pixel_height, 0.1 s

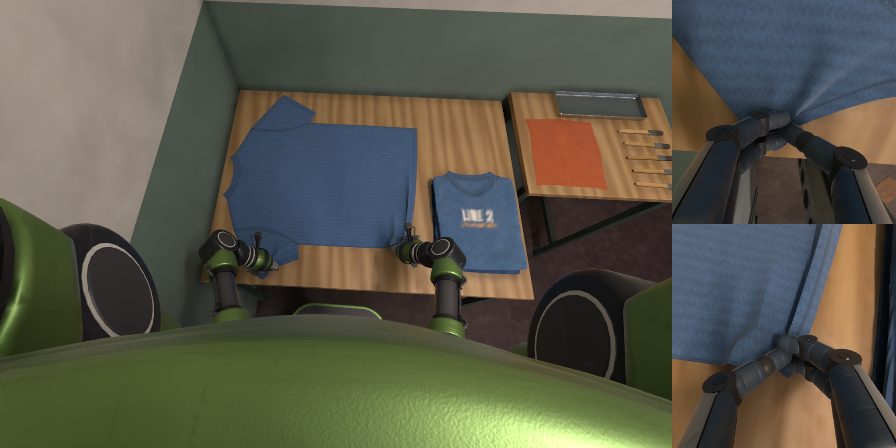R 225 969 295, 3 87 50, 97 -15 19, 0, tips 0 -1 140, 12 2 143, -12 7 144. L -227 970 207, 0 100 0, 100 0 -6, 0, tips 0 4 142, 12 -3 144, -12 -5 144. Base. Camera 987, 0 94 35, 100 0 0

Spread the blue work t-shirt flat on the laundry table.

R403242017500500500500t500514492i500489494m500486494 L264267020t500484490i500513493m500515493 B500500500
